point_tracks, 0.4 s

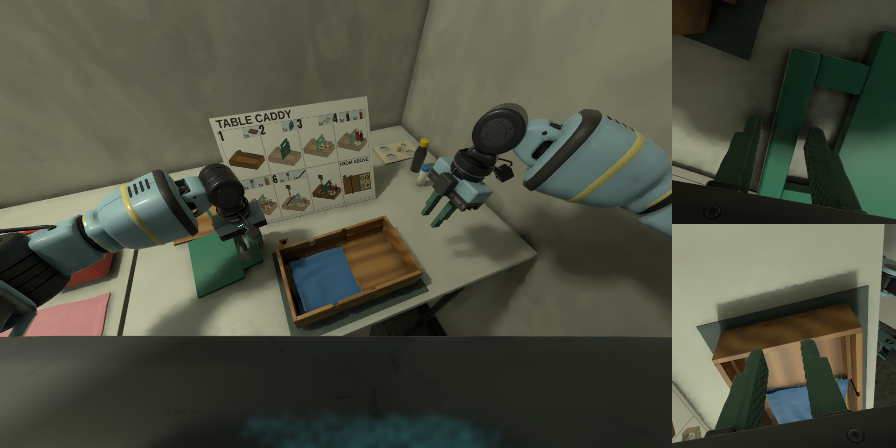R 220 -17 514, -23 66 71, 34 74 -58, 27. L -231 52 618, 0 62 79, -88 37 -29, 34. Base. Head 0 52. Camera 540, 0 -62 -79
0: (464.4, 172.3, 0.429)
1: (425.1, 208.2, 0.528)
2: (437.3, 223.0, 0.501)
10: (236.1, 213.3, 0.523)
11: (241.5, 245.6, 0.610)
12: (260.8, 237.8, 0.626)
base: (0.000, 0.000, 0.000)
head: (0.000, 0.907)

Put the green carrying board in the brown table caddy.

0: (464.3, 172.2, 0.429)
1: (425.1, 208.2, 0.528)
2: (437.3, 223.0, 0.500)
10: (237.5, 215.7, 0.531)
11: (242.6, 247.3, 0.617)
12: (261.7, 239.5, 0.633)
